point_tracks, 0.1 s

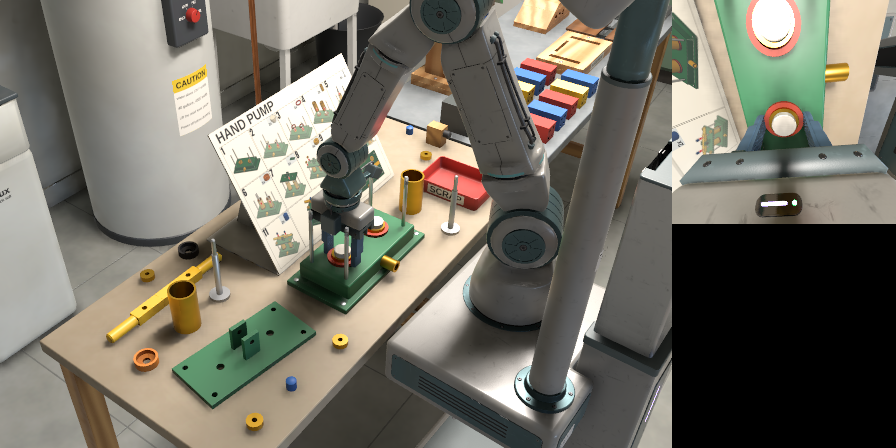R 12 55 1407, 0 79 62, 80 37 -47, 53. Base. Camera 965, 0 -79 -61
0: (341.4, 201.1, 1.333)
1: (325.8, 244.7, 1.424)
2: (356.9, 259.6, 1.390)
base: (0.000, 0.000, 0.000)

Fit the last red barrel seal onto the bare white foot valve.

0: (341.4, 201.1, 1.333)
1: (322.6, 243.2, 1.428)
2: (360.2, 261.1, 1.387)
